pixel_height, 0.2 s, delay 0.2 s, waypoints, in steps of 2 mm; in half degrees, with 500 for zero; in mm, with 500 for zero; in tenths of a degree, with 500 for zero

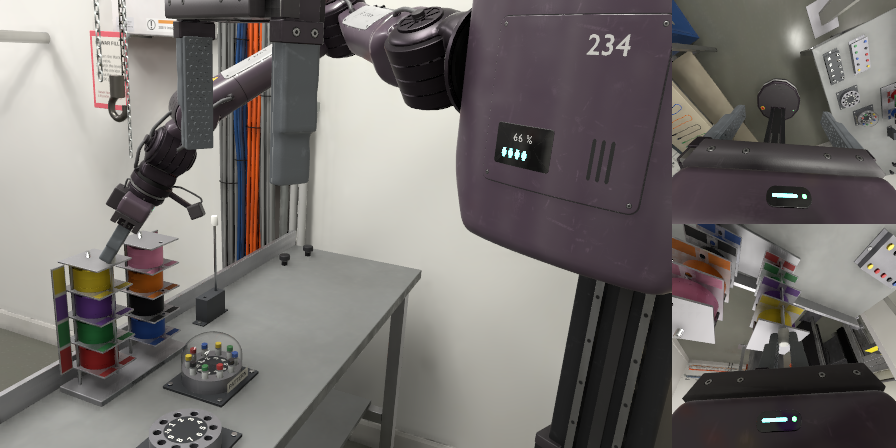R -368 355 935, -51 86 -5, 11 0 -99, 15. L -58 60 359, 0 100 0, -60 0 80, 110. Base. Camera 1424, 2 29 96, 100 -6 0

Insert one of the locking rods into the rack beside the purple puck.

R110253533500500500486 L237143682500500500500 B500500500
